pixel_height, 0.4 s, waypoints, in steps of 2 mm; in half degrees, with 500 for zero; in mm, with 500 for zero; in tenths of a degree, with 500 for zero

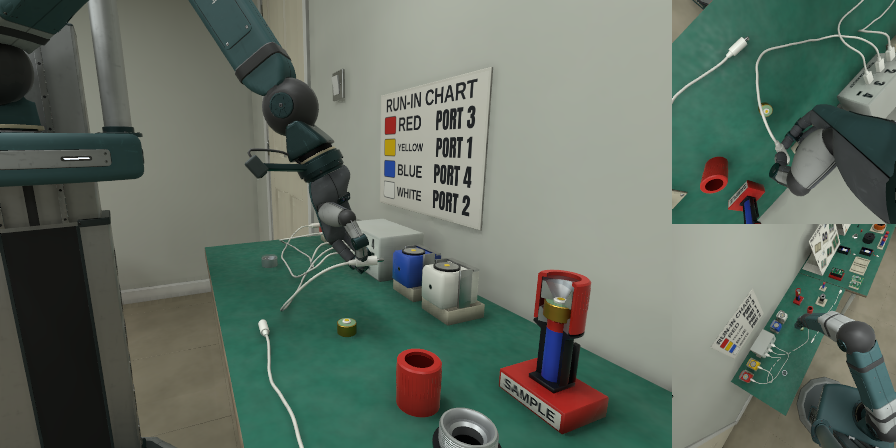R 41 154 466, 52 57 -64, 7 72 69, 2, tips 18 34 106, 19 57 108, 7 45 62. Base. Camera 1060, 0 21 98, 100 1 0

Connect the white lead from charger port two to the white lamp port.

R374285434488468509499t500504498i501494497m500500500 B500500500
